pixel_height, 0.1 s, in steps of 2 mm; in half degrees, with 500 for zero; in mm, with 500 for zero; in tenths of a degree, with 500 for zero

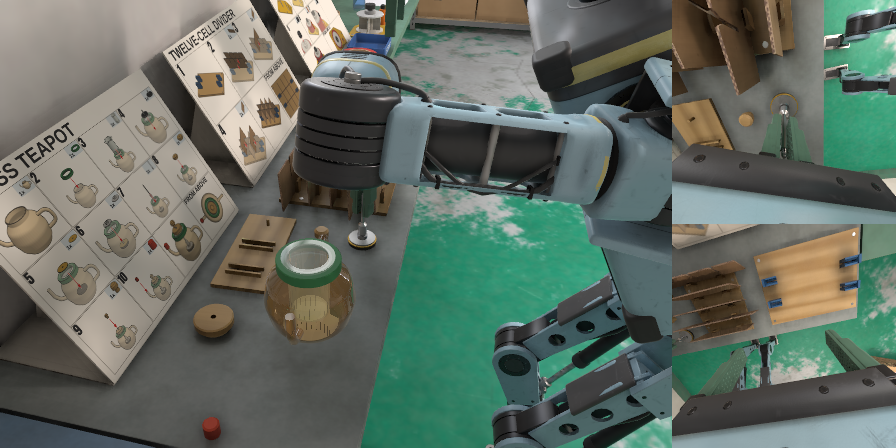R 118 336 1176, 0 100 0, 23 0 97, 110. L 45 534 800, 0 100 0, 82 0 -57, 9. Base. Camera 1409, 0 58 82, 100 0 0

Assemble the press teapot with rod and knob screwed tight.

R394021536 L362206437500500500491 B500500500
